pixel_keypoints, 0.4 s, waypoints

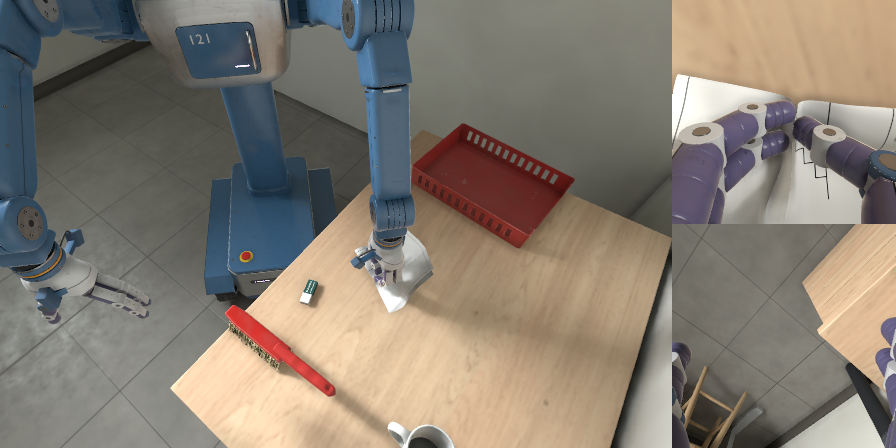R -406 149 650, 2 62 78, 99 -11 6, 126, tips 0 -75 146, 12 74 147, -12 74 147. L 106 119 878, 2 62 79, -48 -68 55, 0, tips 0 14 142, 12 -1 144, -12 -3 143. Camera 799, -2 -61 -80

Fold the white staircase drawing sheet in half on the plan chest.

R221574500 L550527490534550515557597467t500534503i500456503m500457503
